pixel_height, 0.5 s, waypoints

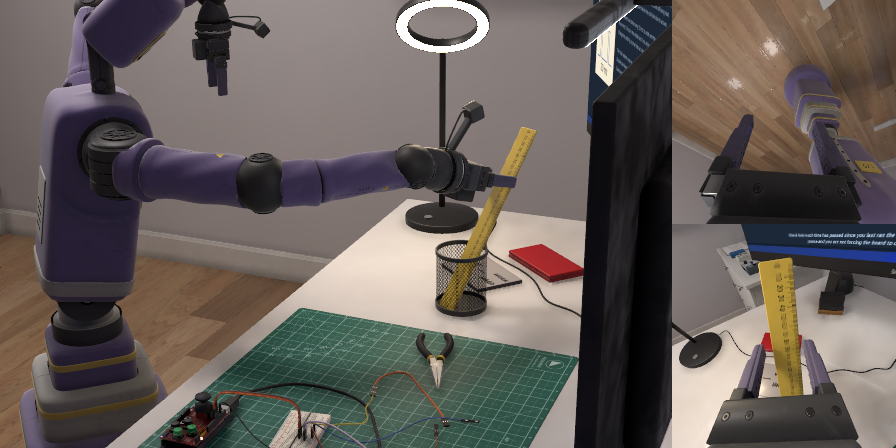R 235 553 1651, 77 30 56, 59 0 -81, 44. L -241 495 2080, 0 100 0, 33 0 -94, 68. Camera 753, -1 35 94, 100 3 0

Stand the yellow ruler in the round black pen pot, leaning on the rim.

R490175205500500500524 L217084258500500500500
